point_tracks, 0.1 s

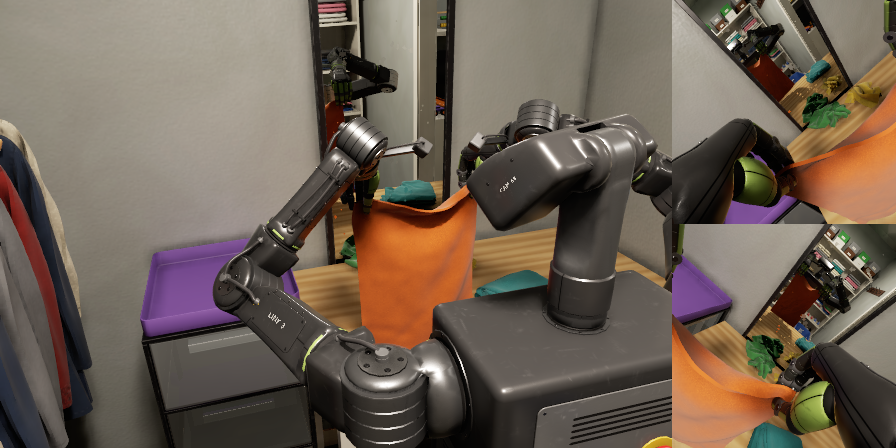R 276 -67 1047, -3 80 60, -39 -56 73, 2, tips 16 40 122, 21 58 124, 4 57 124, -13 54 121, -28 56 109. L 60 -37 1007, 5 79 61, 6 61 -79, 1, tips 15 -39 124, 22 -56 125, 4 -55 125, -13 -50 122, -27 -53 109. Base. Camera 1580, -6 -92 -40
0: (482.0, 137.3, 0.975)
1: (473.2, 193.0, 1.039)
2: (466.9, 187.4, 1.055)
3: (0.016, 0.040, 0.122)
4: (0.021, 0.058, 0.124)
5: (0.004, 0.057, 0.124)
6: (-0.013, 0.054, 0.121)
7: (-0.028, 0.056, 0.109)
10: (364.4, 150.7, 0.934)
11: (365.9, 207.4, 0.999)
12: (364.8, 201.2, 1.015)
13: (0.015, -0.039, 0.124)
14: (0.022, -0.056, 0.125)
15: (0.004, -0.055, 0.125)
16: (-0.013, -0.050, 0.122)
17: (-0.027, -0.053, 0.109)
base: (0.000, 0.000, 0.000)

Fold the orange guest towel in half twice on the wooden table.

0: (481.9, 137.4, 0.977)
1: (472.8, 192.7, 1.041)
2: (467.1, 187.7, 1.056)
3: (0.017, 0.051, 0.118)
4: (0.020, 0.052, 0.123)
5: (0.004, 0.055, 0.123)
10: (363.6, 150.8, 0.936)
11: (365.1, 207.3, 1.001)
12: (364.1, 201.5, 1.016)
13: (0.016, -0.056, 0.118)
14: (0.021, -0.045, 0.121)
15: (0.004, -0.052, 0.123)
17: (-0.027, -0.052, 0.109)
